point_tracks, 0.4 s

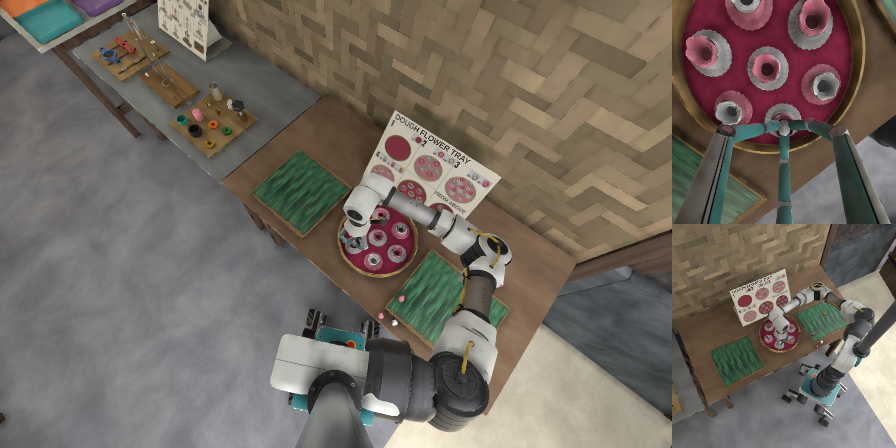R 69 64 1085, 1 40 92, -45 82 -36, 13, tips 0 -12 201, 11 7 201, -11 7 201. Base. Camera 1076, 0 -39 -92
0: (355.9, 228.0, 0.975)
1: (355.9, 237.0, 1.091)
2: (352.1, 244.5, 1.079)
3: (0.000, -0.012, 0.201)
4: (0.011, 0.007, 0.201)
5: (-0.011, 0.007, 0.201)
base: (0.000, 0.000, 0.000)

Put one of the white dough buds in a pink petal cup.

0: (355.8, 228.9, 0.982)
1: (355.1, 239.1, 1.096)
2: (352.7, 243.7, 1.089)
3: (0.000, -0.006, 0.199)
4: (0.005, 0.003, 0.198)
5: (-0.006, 0.004, 0.200)
